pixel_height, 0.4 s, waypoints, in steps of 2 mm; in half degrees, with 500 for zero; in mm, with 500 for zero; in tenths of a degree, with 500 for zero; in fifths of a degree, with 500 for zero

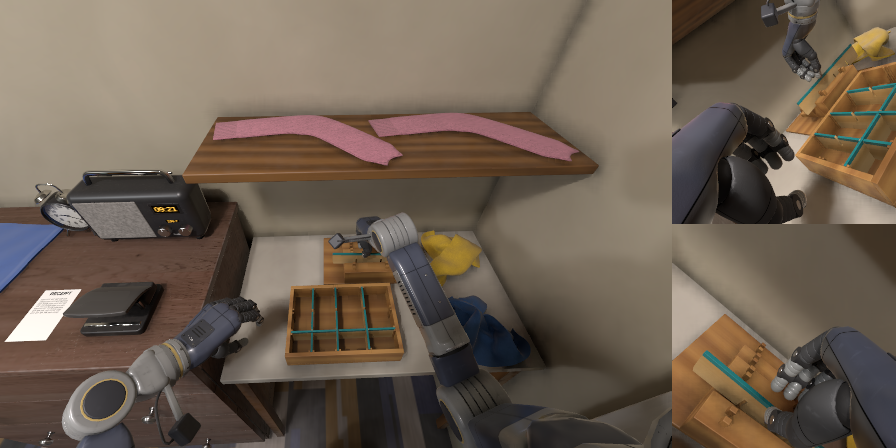R 74 564 482, 0 99 11, -14 -11 98, 15, tips 15 32 124, 21 61 125, 4 62 126, -12 62 122, -28 64 109. L -170 536 246, 27 88 39, -50 47 -72, 29, tips 15 -25 124, 21 -69 125, 4 -69 125, -12 -70 122, -28 -72 109. Base. Head -3 44. Camera 1473, 0 70 71, 100 0 0

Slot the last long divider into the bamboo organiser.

R362252445499500499499t500500500i500500500r500500500l500500500 L248330468500500500501t500500500i500500500m500500500r500500500l500500500 B500500500
